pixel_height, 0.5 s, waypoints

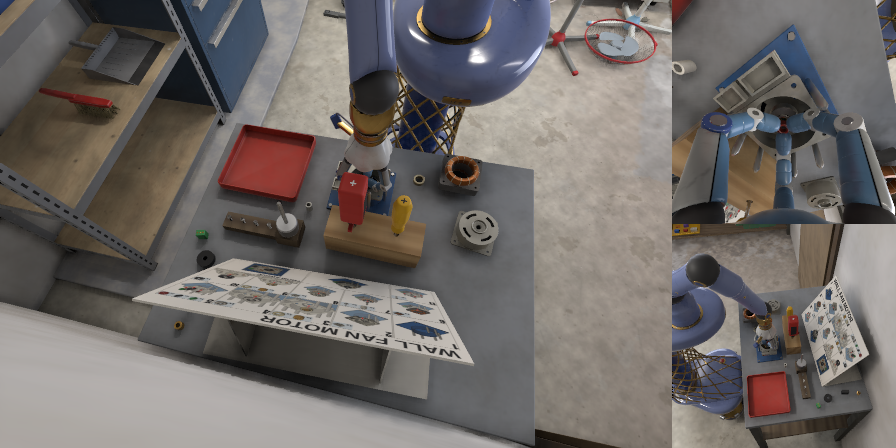R 33 639 409, -2 100 -1, 97 2 22, 10, tips 0 -14 132, 11 6 132, -12 6 132. Base. Camera 688, -4 90 43, 100 5 0

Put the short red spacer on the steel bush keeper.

R365180046500500500498t500501500i498499499m502499499 B500500500
